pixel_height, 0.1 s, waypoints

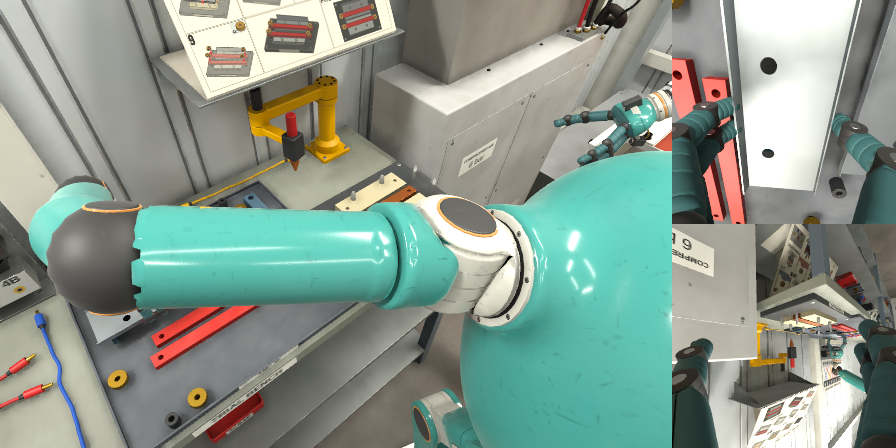R 525 532 728, -83 56 2, -2 0 -100, 126, tips 0 -75 146, 12 74 147, -12 74 147. L -348 636 396, 5 100 -5, -62 7 78, 81, tips 0 51 146, 12 -47 147, -12 -47 147. Base. Camera 683, 0 74 67, 100 0 0

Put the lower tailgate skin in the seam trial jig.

R572140152500500500500t500500500i500500500m500500500 L148293054500500500486t500481499i500514499m500514499 B500500500
